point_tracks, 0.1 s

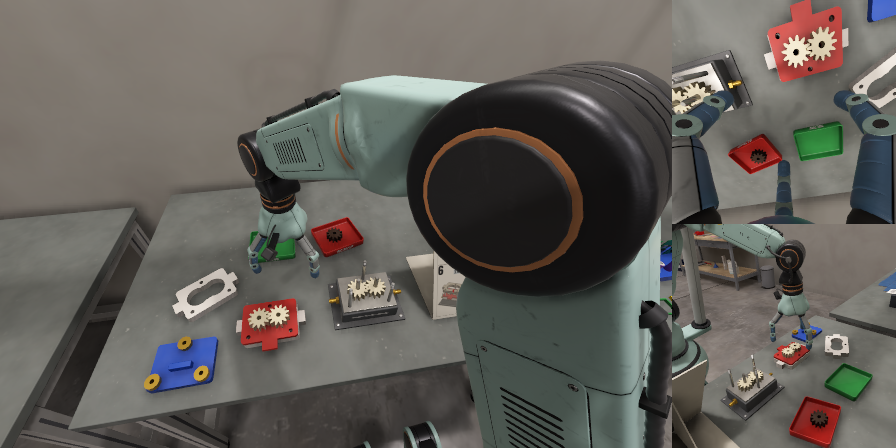R -101 71 589, 0 72 69, -82 -40 42, 123, tips 0 -70 147, 60 34 147, -60 35 147. Base. Camera 619, 0 -71 -70
0: (280.7, 214.7, 0.506)
1: (314.0, 271.5, 0.559)
2: (264.9, 241.5, 0.619)
3: (0.000, -0.070, 0.147)
4: (0.060, 0.034, 0.147)
5: (-0.060, 0.035, 0.147)
base: (0.000, 0.000, 0.000)

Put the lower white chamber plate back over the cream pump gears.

0: (252.7, 214.1, 0.508)
1: (294.5, 262.3, 0.578)
2: (234.5, 248.0, 0.605)
4: (0.060, 0.035, 0.146)
5: (-0.060, 0.035, 0.146)
